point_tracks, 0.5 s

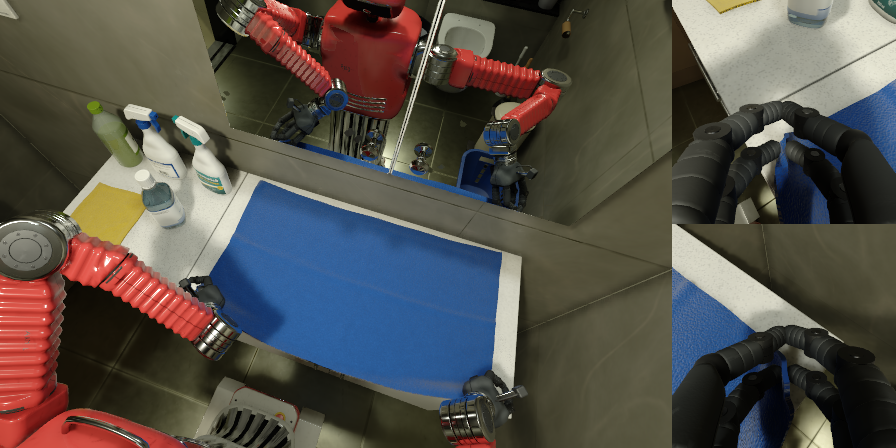R 365 381 786, 58 16 80, 37 82 -44, 0, tips 18 -3 147, 18 6 148, -18 8 148, -18 -8 148. L -356 159 868, -52 -25 82, 78 -52 34, 0, tips 19 3 147, 18 -6 148, -18 -9 148, -18 8 148. Camera 922, 5 -49 -87
0: (481.8, 402.6, 0.691)
1: (492.2, 384.8, 0.791)
2: (497.1, 393.9, 0.782)
3: (0.018, -0.003, 0.147)
4: (0.018, 0.006, 0.148)
5: (-0.018, 0.008, 0.148)
6: (-0.018, -0.008, 0.148)
10: (203.8, 307.3, 0.769)
11: (197.7, 283.8, 0.871)
12: (190.4, 288.4, 0.864)
13: (0.019, 0.003, 0.147)
14: (0.018, -0.006, 0.148)
15: (-0.018, -0.009, 0.148)
16: (-0.018, 0.008, 0.148)

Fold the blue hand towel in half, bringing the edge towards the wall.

0: (495.6, 375.9, 0.665)
1: (505.9, 358.7, 0.763)
2: (511.6, 367.7, 0.755)
3: (0.018, 0.023, 0.130)
4: (0.018, -0.034, 0.120)
5: (-0.018, -0.033, 0.120)
6: (-0.018, 0.033, 0.120)
10: (203.0, 277.1, 0.739)
11: (201.1, 256.7, 0.845)
12: (193.3, 260.7, 0.839)
13: (0.019, -0.024, 0.129)
14: (0.018, 0.032, 0.120)
15: (-0.018, 0.032, 0.120)
16: (-0.018, -0.033, 0.120)
